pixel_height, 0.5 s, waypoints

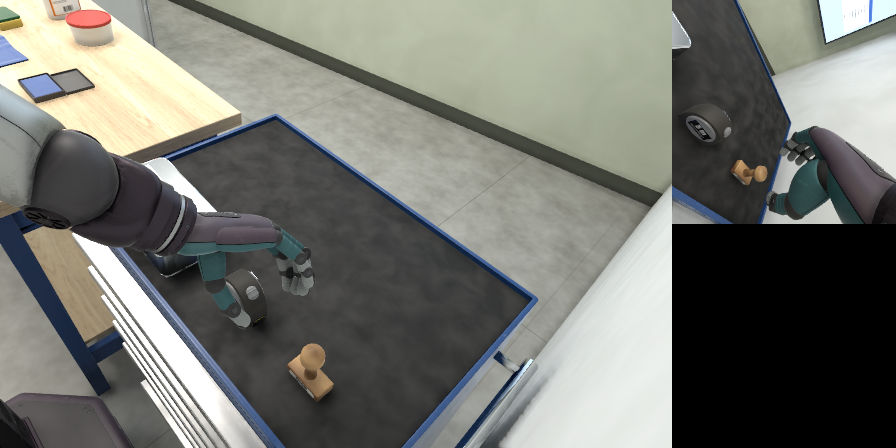R -35 424 295, 41 85 -33, 71 -7 70, 53, tips 15 13 124, 21 81 125, 3 81 125, -12 81 122, -27 83 109. Camera 573, 7 71 70, 99 -10 0

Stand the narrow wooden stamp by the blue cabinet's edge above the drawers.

R246282179499501500500t500500500m500500500r500500500l499500501
